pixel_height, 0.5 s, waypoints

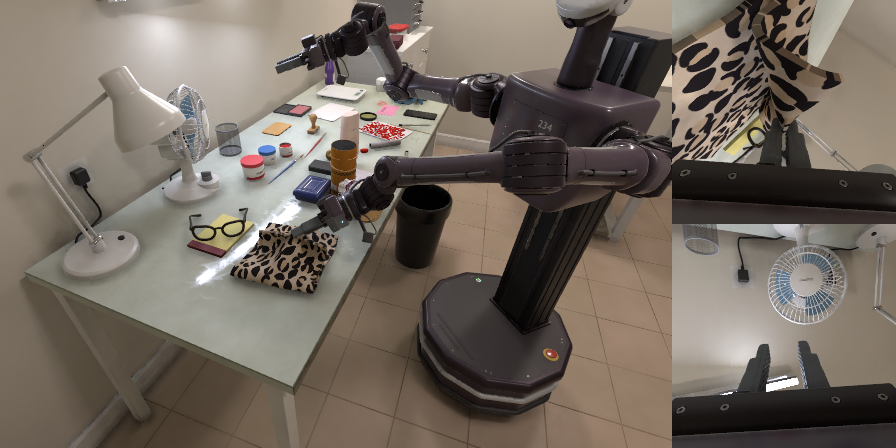R -147 276 1075, -94 34 0, 0 0 -100, 30. L -87 553 695, -89 38 -24, -18 -78 -59, 4. Camera 631, 0 60 80, 100 -1 0

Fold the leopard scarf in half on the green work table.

R280066355 L306227046524500493496
